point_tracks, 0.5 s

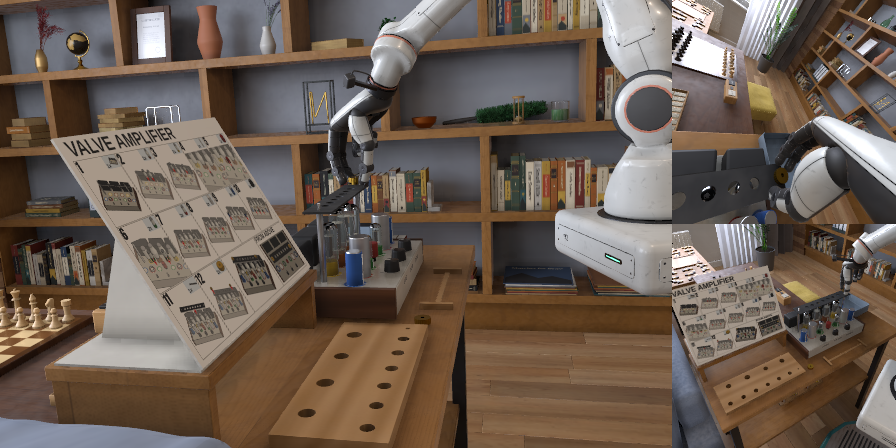R 41 -105 1450, 8 98 20, -60 -11 79, 36, tips 21 38 176, 34 95 178, 9 95 178, -14 57 93, -30 55 85. Base. Camera 1178, -6 -98 -20
0: (349.9, 119.5, 1.426)
1: (361.9, 175.7, 1.428)
2: (346.0, 174.3, 1.472)
3: (0.021, 0.038, 0.176)
4: (0.034, 0.095, 0.178)
5: (0.009, 0.095, 0.178)
6: (-0.014, 0.057, 0.093)
7: (-0.030, 0.055, 0.085)
base: (0.000, 0.000, 0.000)

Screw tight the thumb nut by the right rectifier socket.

0: (350.9, 119.1, 1.429)
1: (365.2, 174.7, 1.436)
2: (344.0, 174.3, 1.468)
4: (0.034, 0.094, 0.178)
